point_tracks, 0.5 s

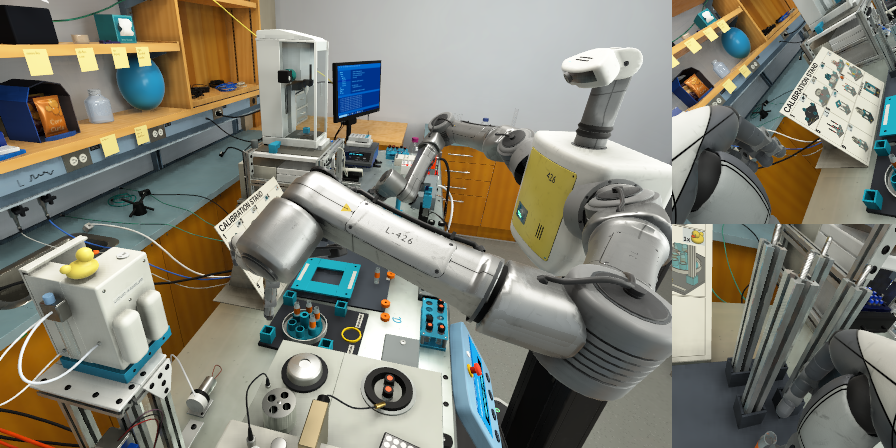R 71 1 1382, -24 92 31, -60 -39 70, 15, tips 15 29 134, 17 72 136, 7 47 80, -11 44 71. L -128 102 621, -14 74 65, 43 64 -63, 104, tips 9 10 133, 25 -112 135, 6 -113 135, -11 -113 131. Base. Camera 731, 3 -89 -46
0: (361.4, 193.8, 1.345)
1: (356.2, 225.1, 1.370)
2: (350.5, 221.6, 1.394)
3: (0.015, 0.029, 0.134)
4: (0.017, 0.072, 0.136)
5: (0.007, 0.047, 0.080)
6: (-0.011, 0.044, 0.071)
10: (261.9, 231.1, 0.542)
11: (272.6, 310.1, 0.581)
12: (250.8, 256.8, 0.660)
13: (0.009, 0.010, 0.133)
14: (0.025, -0.112, 0.135)
15: (0.006, -0.113, 0.135)
16: (-0.011, -0.113, 0.131)
base: (0.000, 0.000, 0.000)

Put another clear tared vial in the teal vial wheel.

0: (361.0, 200.9, 1.357)
1: (356.0, 231.8, 1.382)
2: (350.2, 228.1, 1.407)
3: (0.015, 0.028, 0.134)
4: (0.017, 0.073, 0.136)
5: (0.007, 0.046, 0.080)
10: (261.7, 231.2, 0.543)
11: (272.6, 310.2, 0.582)
12: (250.8, 256.8, 0.660)
